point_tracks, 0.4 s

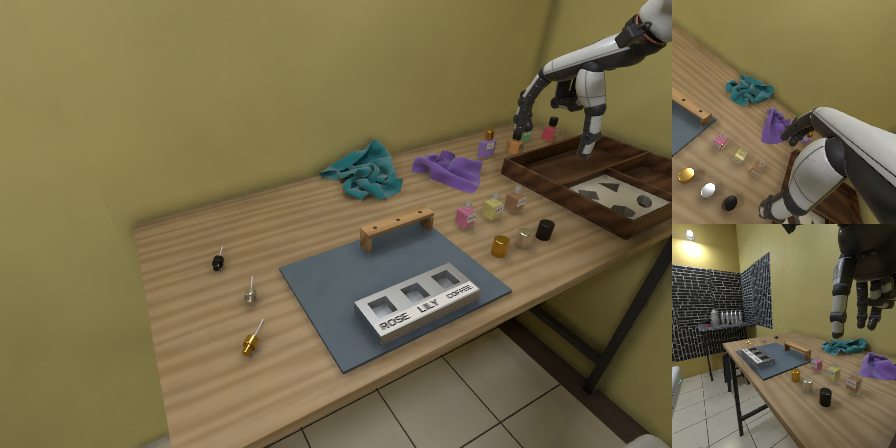R 419 -172 764, 2 81 58, -47 -51 72, 113, tips 21 -1 177, 34 133 179, 9 133 178, -14 57 94, -30 56 85. Camera 513, -3 -82 -58
0: (572.2, 69.5, 0.693)
1: (583.6, 146.6, 0.715)
2: (523.9, 122.8, 0.812)
3: (0.021, -0.001, 0.177)
4: (0.034, 0.133, 0.179)
5: (0.009, 0.133, 0.178)
6: (-0.014, 0.057, 0.094)
7: (-0.030, 0.056, 0.085)

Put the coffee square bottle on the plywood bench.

0: (589.5, 54.5, 0.660)
1: (606.8, 137.8, 0.674)
2: (532.5, 111.2, 0.785)
3: (0.021, -0.012, 0.176)
4: (0.033, 0.145, 0.178)
5: (0.009, 0.145, 0.178)
